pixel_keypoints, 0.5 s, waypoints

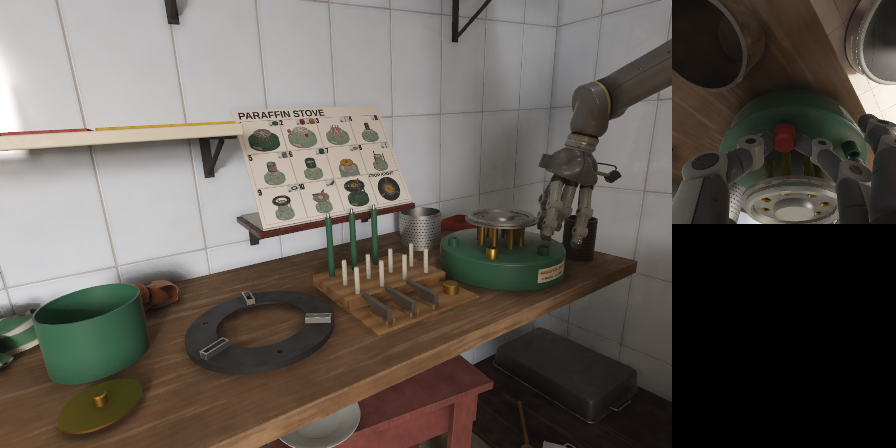R 493 0 867, -22 93 30, -20 26 -94, 20, tips 0 -23 175, 30 95 176, 0 20 177, -30 94 176. Base. Camera 355, -6 -97 -25

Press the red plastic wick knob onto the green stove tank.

R729426501707498493711503509t500515494i500500500m500476490 B500500500
